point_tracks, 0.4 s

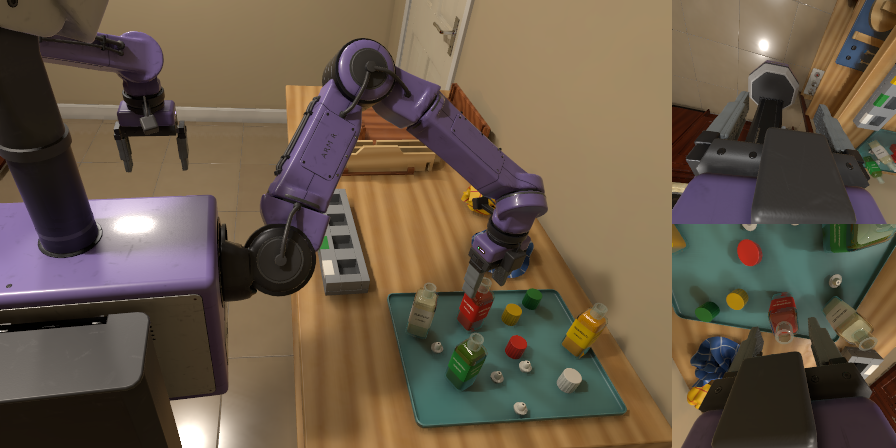R 289 115 935, -8 76 65, -88 25 -40, 66. L -351 -120 944, -8 76 65, 98 -6 19, 94. Base. Camera 801, 8 -76 -65
0: (502.7, 236.5, 0.857)
1: (500.2, 275.5, 0.953)
2: (466.9, 288.9, 0.918)
10: (145.3, 105.9, 0.866)
11: (186.2, 160.8, 0.955)
12: (125.2, 162.6, 0.934)
base: (0.000, 0.000, 0.000)

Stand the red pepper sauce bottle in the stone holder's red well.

0: (496.2, 251.8, 0.882)
1: (494.5, 288.3, 0.977)
2: (461.8, 301.9, 0.942)
10: (145.6, 105.9, 0.866)
11: (186.5, 160.8, 0.955)
12: (125.5, 162.6, 0.934)
